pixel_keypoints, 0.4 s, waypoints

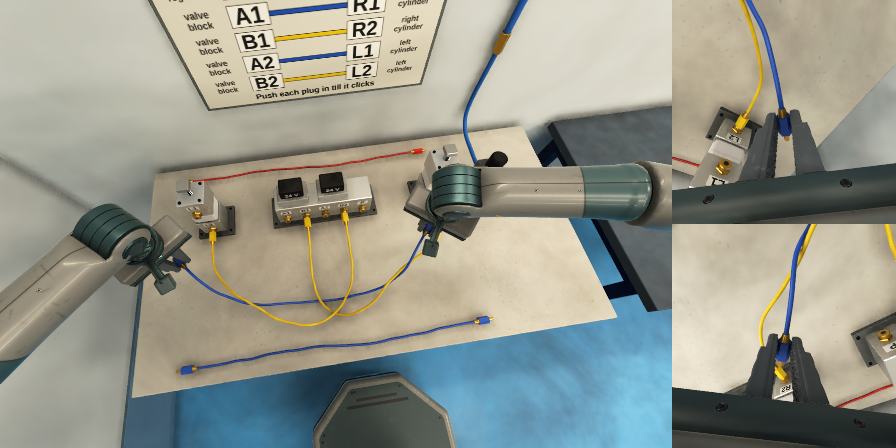R 217 12 714, 12 24 96, -85 -48 23, 17. L -351 86 676, -14 27 95, -65 70 -29, 17. Base. Camera 797, -1 -40 -92

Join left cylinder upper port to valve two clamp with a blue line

R522491548524508548516507537 L327520514349536521357532509 B500500500
